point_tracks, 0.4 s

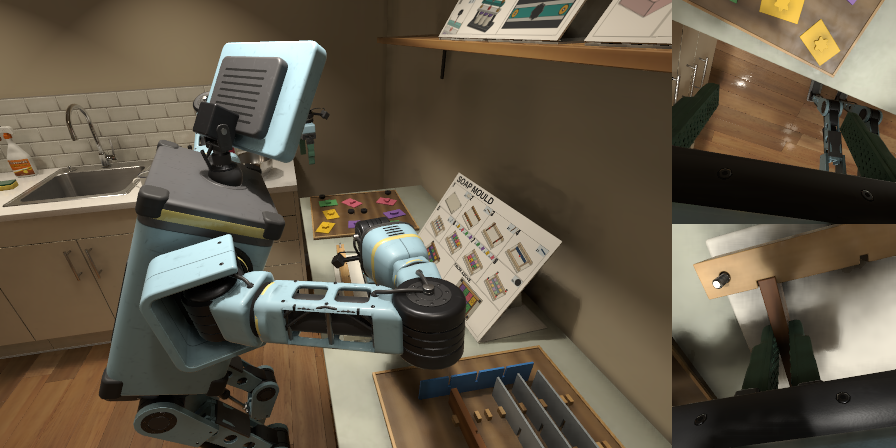R 95 203 861, 6 87 49, -9 -49 87, 11. L -104 -247 1242, 5 87 49, 33 45 -83, 110. Base. Camera 674, -4 -87 -49
0: (372.9, 265.4, 0.802)
1: (374.2, 308.4, 0.848)
2: (371.9, 299.9, 0.875)
10: (303.3, 121.1, 1.183)
11: (311.1, 160.2, 1.189)
12: (301.9, 149.8, 1.296)
base: (0.000, 0.000, 0.000)

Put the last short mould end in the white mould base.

0: (372.9, 265.0, 0.802)
1: (374.8, 310.2, 0.841)
2: (371.4, 297.6, 0.881)
10: (303.3, 121.1, 1.183)
11: (311.1, 160.2, 1.189)
12: (301.8, 149.8, 1.296)
